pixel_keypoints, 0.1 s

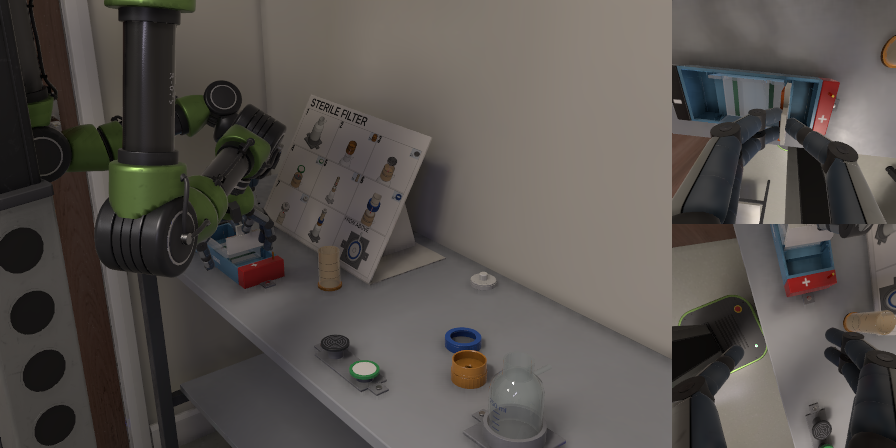R -173 47 1452, 7 74 67, 88 -36 31, 90, tips 0 -54 145, 12 53 147, -12 53 147. L -181 0 1616, 0 90 44, 56 36 -74, 1, tips 0 8 145, 12 -10 147, -12 -9 147. Base. Camera 1532, -3 -92 -39

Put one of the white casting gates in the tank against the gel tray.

R390461500371557500430520501t500499500i500500500m500500500 L404415499409502501406497499t500488494i500510496m500510496 B500500500
